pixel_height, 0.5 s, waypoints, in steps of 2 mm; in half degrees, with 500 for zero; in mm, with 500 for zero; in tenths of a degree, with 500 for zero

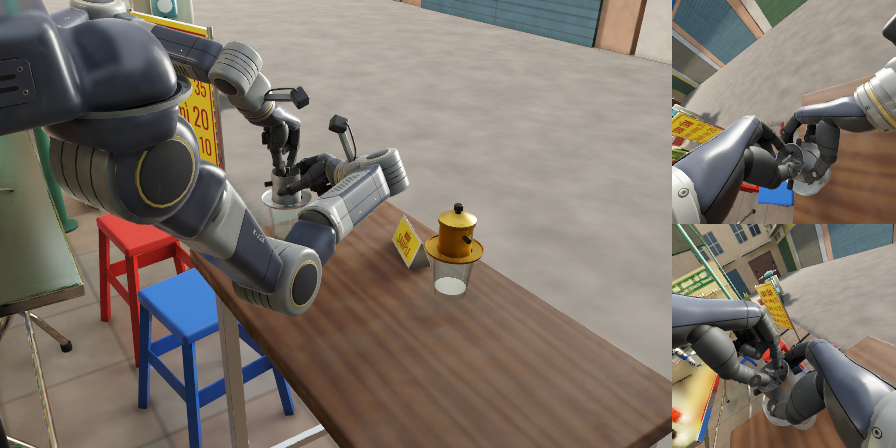R -89 501 1080, -87 47 14, 15 0 99, 49, tips 16 15 124, 24 79 125, 7 79 126, -10 43 56, -22 42 51. L -94 465 1080, 0 100 0, -45 0 -89, 3, tips 15 -34 124, 16 -61 125, 6 -44 74, -9 -41 66, -21 -39 59. Base. Camera 1437, 0 48 88, 100 0 0

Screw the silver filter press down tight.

R288184468500500500486t500524495i498487499m500488497r500500500l501500501 L284167485500570500497t500491500i501508501m501500500r500500500l500500499 B500500500
